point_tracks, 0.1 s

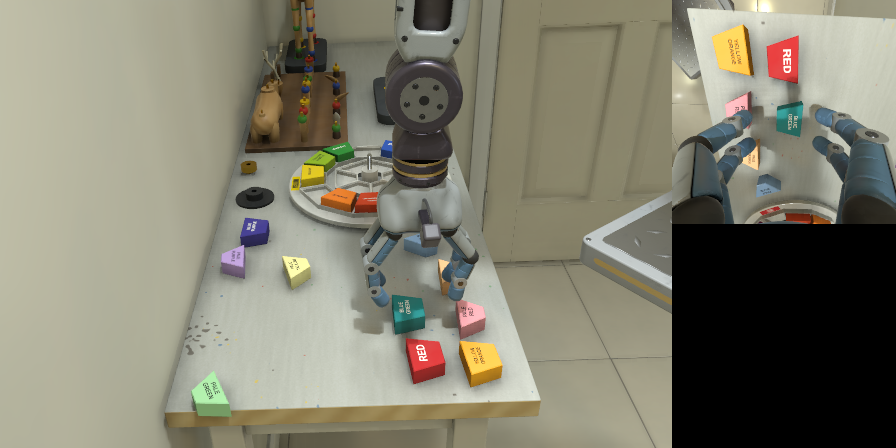R 97 72 785, 4 84 54, -100 7 -3, 70, tips 18 -43 147, 18 43 147, -18 42 146, -18 -43 146. Base. Camera 550, -5 -84 -54
0: (417.9, 197.2, 0.720)
1: (451.9, 279.6, 0.787)
2: (378.5, 285.1, 0.784)
3: (0.018, -0.043, 0.147)
4: (0.018, 0.043, 0.147)
5: (-0.018, 0.042, 0.146)
6: (-0.018, -0.043, 0.146)
base: (0.000, 0.000, 0.000)

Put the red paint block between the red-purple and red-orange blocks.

0: (415.9, 219.3, 0.682)
1: (452.0, 304.3, 0.748)
2: (374.3, 310.6, 0.744)
